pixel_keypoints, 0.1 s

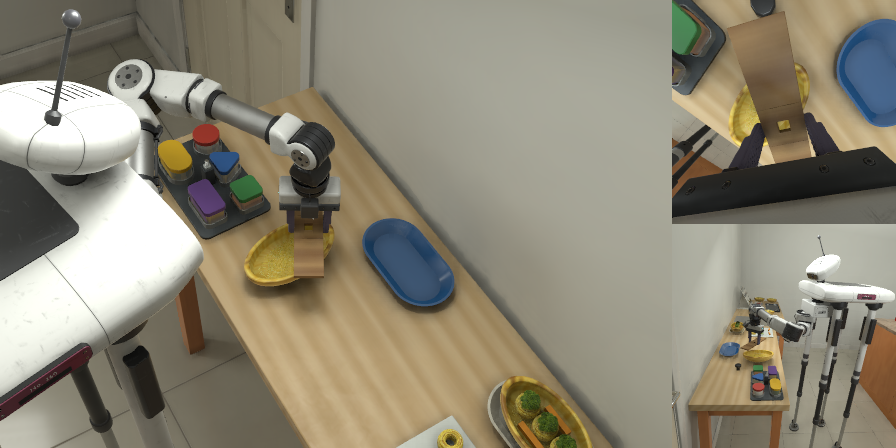R -53 3 1620, -4 61 79, 100 1 5, 55. Base. Camera 1418, 5 -61 -79

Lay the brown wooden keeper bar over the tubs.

R456417514441479512472476514 B500500500
